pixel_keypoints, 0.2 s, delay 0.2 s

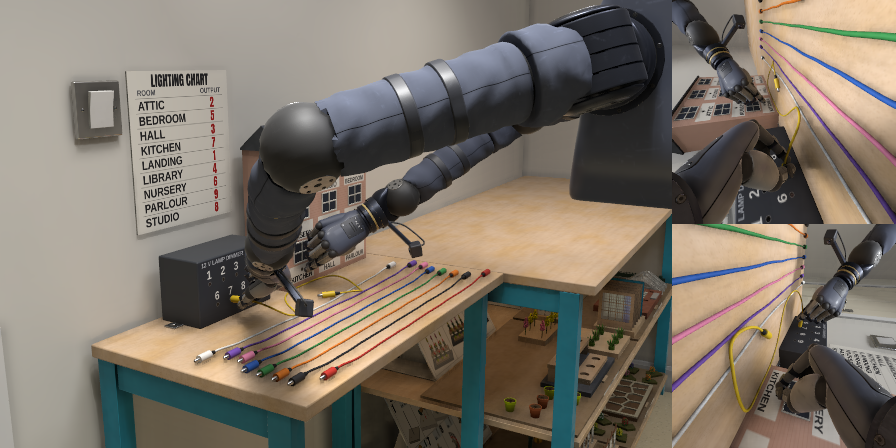R -50 82 1415, -68 52 51, -49 18 -85, 0, tips 13 43 124, 17 50 125, 6 45 63, -10 43 56, -22 42 51. L -153 131 1233, -63 55 55, -54 19 -82, 0, tips 17 -39 124, 16 -55 125, 7 -44 67, -10 -41 60, -22 -40 54. Base. Camera 1199, -1 -98 -21

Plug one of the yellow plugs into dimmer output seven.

R516514500t505524489i504475487m500499500r500500500l501500501 L449558503403614502411609502t499491497i501508497m500500499r500500499l500500499 B500500500
